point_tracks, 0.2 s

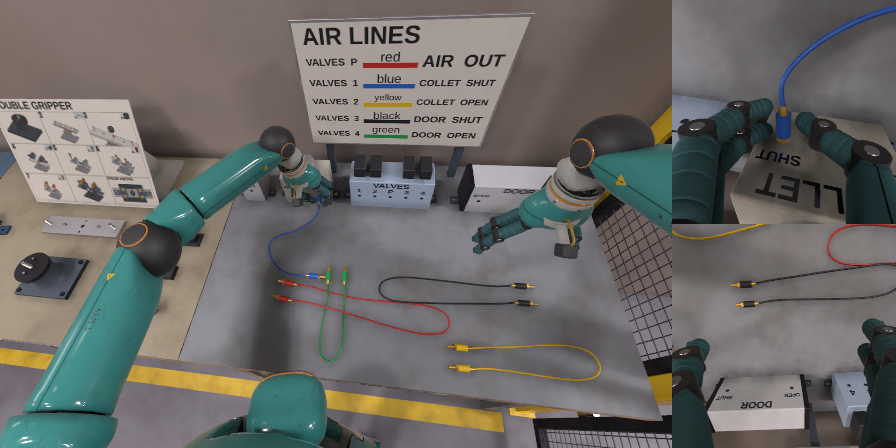R 327 37 558, 8 52 85, -99 -6 14, 126, tips 0 -75 146, 12 74 147, -12 74 147. L -47 -66 844, 30 40 86, -95 4 31, 19, tips 0 19 145, 12 -17 146, -12 -17 146. Base. Camera 732, -8 -53 -85
0: (557.1, 204.8, 0.456)
1: (568.0, 247.1, 0.548)
2: (478.5, 241.1, 0.568)
3: (0.000, -0.075, 0.146)
4: (0.012, 0.074, 0.147)
5: (-0.012, 0.074, 0.147)
10: (299.1, 173.8, 0.740)
11: (310.4, 198.5, 0.850)
12: (324.0, 197.7, 0.838)
13: (0.000, 0.019, 0.145)
14: (0.012, -0.017, 0.146)
15: (-0.012, -0.017, 0.146)
base: (0.000, 0.000, 0.000)

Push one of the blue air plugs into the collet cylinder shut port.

0: (557.1, 204.8, 0.456)
1: (567.9, 247.0, 0.548)
2: (478.5, 241.1, 0.568)
10: (299.0, 173.7, 0.741)
11: (309.8, 198.5, 0.851)
12: (324.5, 197.5, 0.838)
13: (0.000, 0.020, 0.146)
14: (0.012, -0.019, 0.147)
15: (-0.012, -0.020, 0.146)
